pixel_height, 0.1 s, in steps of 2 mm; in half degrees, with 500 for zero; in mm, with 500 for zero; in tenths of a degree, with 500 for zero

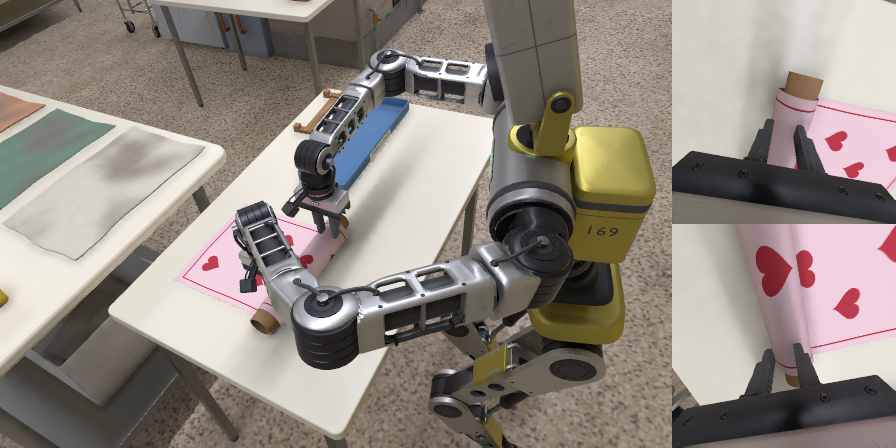R -118 786 753, 0 100 0, -86 0 51, 27. L -214 786 588, 0 100 0, -87 0 50, 29. Base. Camera 1668, -9 71 70, 99 13 0

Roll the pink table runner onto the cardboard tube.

R322227441500500500499 L274289441500500500497 B500500500
